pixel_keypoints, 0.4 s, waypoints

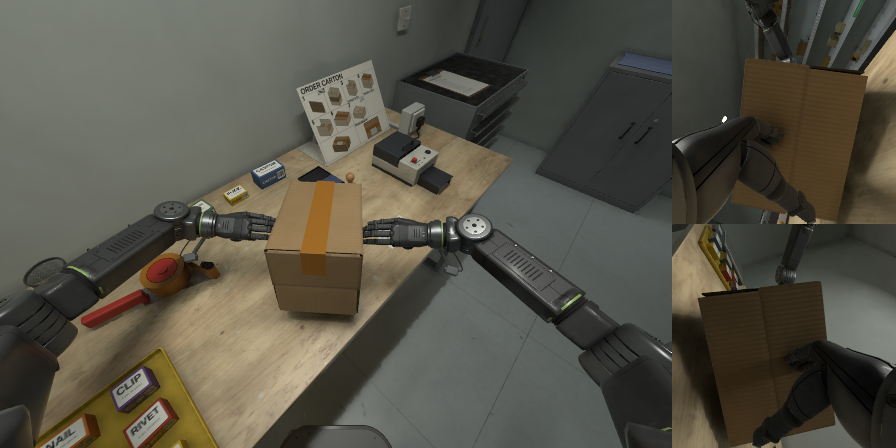R 109 44 647, -55 15 82, -83 -17 -53, 81, tips 12 -10 103, 18 90 104, 4 90 105, -11 92 102, -23 88 85. L -177 33 660, 60 20 77, -80 9 60, 81, tips 12 10 103, 18 -89 104, 3 -90 105, -11 -91 102, -23 -88 86. Base. Head 0 49. Camera 1537, 0 -66 -75

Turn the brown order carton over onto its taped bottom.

R595503430567539423534523424t500500500i500505498m499514496r500501500l500500500 L384498414417536411446521415t500500500i501490495m499490498r500498500l500500500 B500500500 E500500
